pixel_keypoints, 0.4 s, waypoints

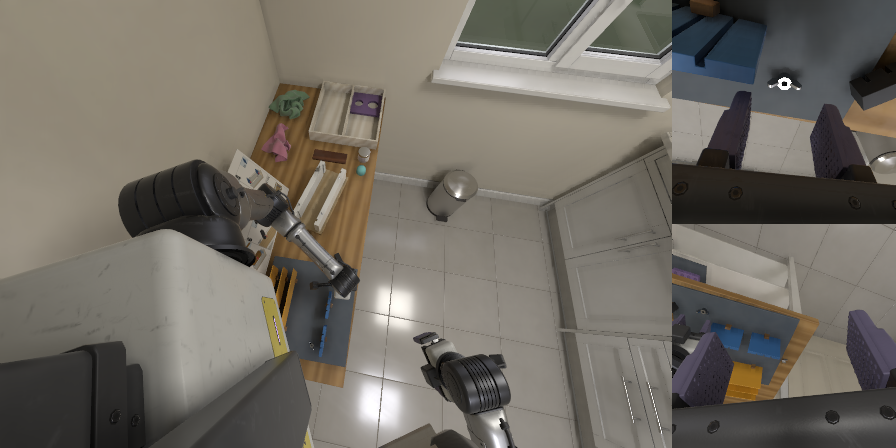R 229 326 534, 0 36 93, 34 88 -34, 94. L 25 236 846, 0 36 93, 13 -93 35, 51. Base. Head 70 69. Camera 1806, 0 -36 -93

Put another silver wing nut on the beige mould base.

R620722501 L507588528507579524504607524 B500500500
